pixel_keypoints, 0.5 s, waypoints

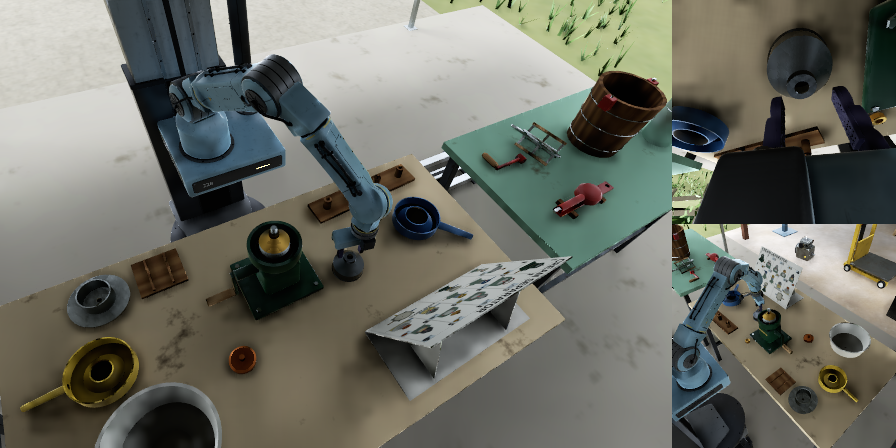R 61 67 1059, -10 59 80, -94 20 -26, 48. Base. Camera 973, 9 -59 -80

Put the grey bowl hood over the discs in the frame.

R526506520
